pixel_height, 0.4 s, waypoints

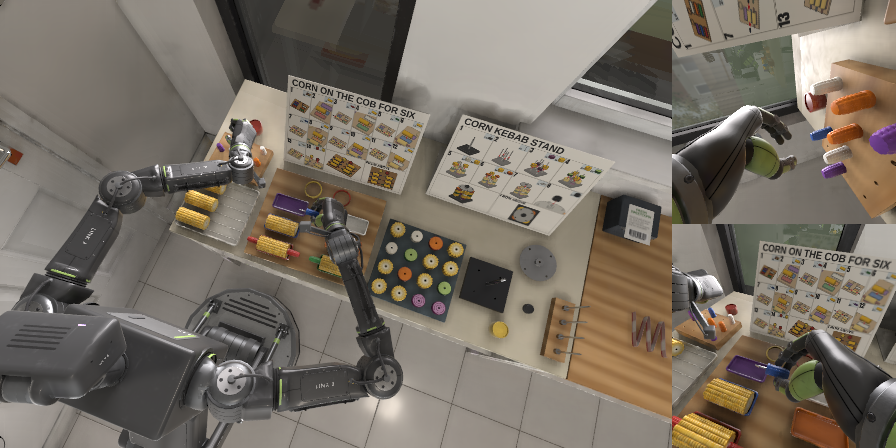R -64 1009 308, -50 85 18, 31 -2 95, 12, tips 14 33 124, 24 60 126, 6 59 125, -10 43 56, -22 42 51. L -333 1043 588, -69 52 50, -58 1 -82, 25, tips 15 -27 125, 24 -67 126, 6 -67 125, -10 -40 66, -21 -39 60. Base. Camera 1159, 0 96 26, 100 0 0

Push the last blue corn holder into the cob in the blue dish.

R314212150500500500488t502508498i499495498m500498499r500499500l501499501 L237139058t500500500i500500500m500500500r500500500l500500500 B500500500
